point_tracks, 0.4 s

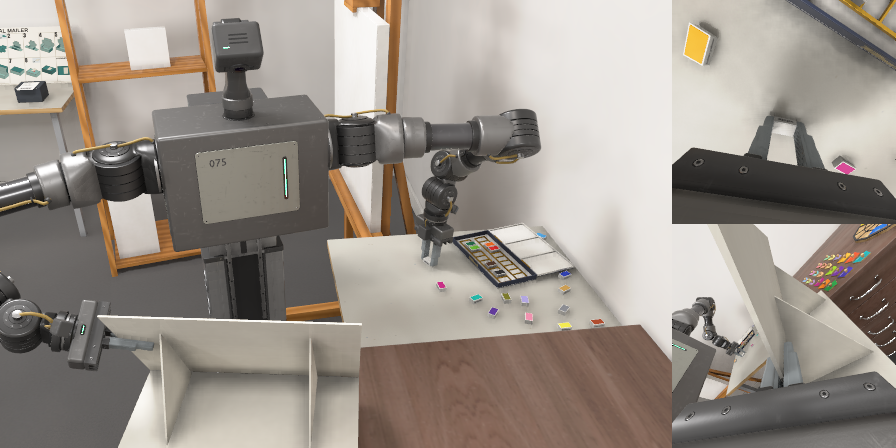R -332 208 1084, 96 17 23, -4 87 -49, 3. L 267 98 1756, -6 88 48, 54 43 -73, 29. Base. Camera 1798, 0 -86 -51
0: (74.6, 332.1, 1.056)
1: (147.7, 334.8, 1.090)
2: (145.3, 347.3, 1.078)
10: (434.1, 220.5, 1.699)
11: (434.2, 261.5, 1.738)
12: (423.1, 253.4, 1.774)
base: (0.000, 0.000, 0.000)

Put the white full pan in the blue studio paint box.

0: (74.5, 332.3, 1.057)
1: (147.5, 334.9, 1.089)
2: (145.4, 346.0, 1.079)
10: (434.0, 218.0, 1.695)
11: (433.6, 258.8, 1.735)
12: (423.5, 251.6, 1.768)
